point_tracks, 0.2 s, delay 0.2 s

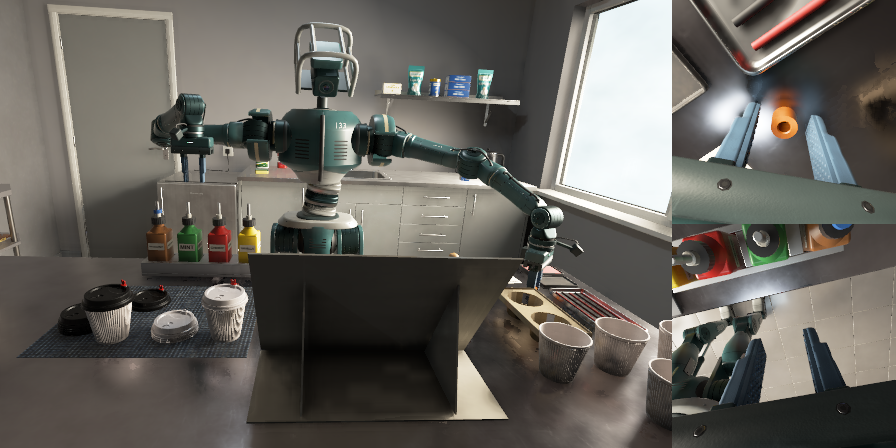R -422 -136 1163, -5 96 27, -100 -3 -8, 36. L 562 183 1115, -5 96 27, -66 17 -73, 44. Base. Camera 467, 5 -96 -27
0: (191.2, 136.0, 1.130)
1: (202.9, 177.5, 1.165)
2: (183.7, 176.9, 1.161)
10: (539.7, 247.3, 1.082)
11: (528.6, 290.4, 1.091)
12: (534.9, 283.8, 1.138)
base: (0.000, 0.000, 0.000)

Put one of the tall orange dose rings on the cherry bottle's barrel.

0: (191.2, 136.0, 1.130)
1: (202.9, 177.5, 1.166)
2: (183.7, 176.8, 1.161)
10: (539.6, 247.4, 1.082)
11: (530.6, 288.4, 1.106)
12: (533.0, 285.9, 1.123)
